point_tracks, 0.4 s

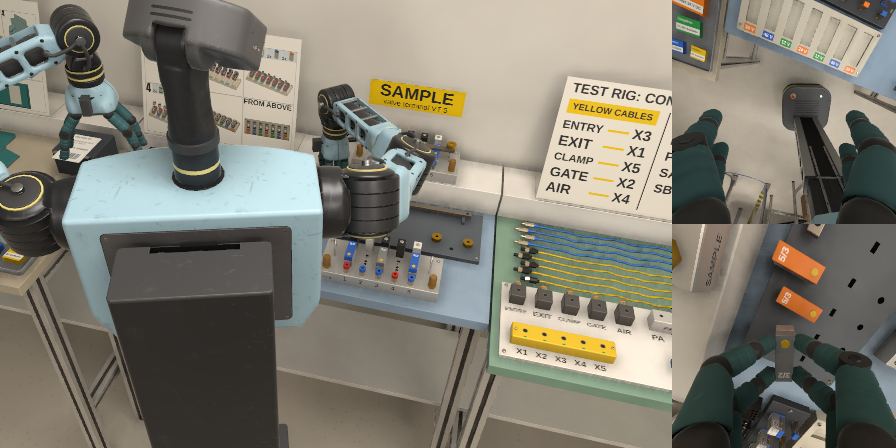R -8 -112 1524, -4 75 66, 24 65 -72, 12, tips 19 -13 130, 19 15 131, -19 14 131, -19 -15 130. L -427 -143 1127, -4 75 66, 99 -4 11, 112, tips 19 66 131, 19 -66 131, -19 -66 131, -19 66 131. Base. Camera 992, 4 -75 -66
0: (333.8, 137.5, 1.445)
1: (330.3, 174.2, 1.536)
2: (333.4, 182.0, 1.513)
3: (0.019, -0.013, 0.130)
4: (0.019, 0.015, 0.131)
5: (-0.019, 0.014, 0.131)
6: (-0.019, -0.015, 0.130)
10: (88.0, 86.4, 1.049)
11: (139.5, 144.1, 1.135)
12: (65.3, 146.3, 1.120)
13: (0.019, 0.066, 0.131)
14: (0.019, -0.066, 0.131)
15: (-0.019, -0.066, 0.131)
16: (-0.019, 0.066, 0.131)
base: (0.000, 0.000, 0.000)

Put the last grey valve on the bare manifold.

0: (346.6, 124.6, 1.363)
1: (344.8, 165.9, 1.450)
2: (343.3, 170.8, 1.435)
3: (0.019, -0.002, 0.125)
4: (0.019, -0.002, 0.123)
5: (-0.019, -0.004, 0.122)
6: (-0.019, 0.002, 0.123)
10: (87.9, 86.5, 1.048)
11: (139.4, 144.2, 1.134)
12: (65.2, 146.3, 1.120)
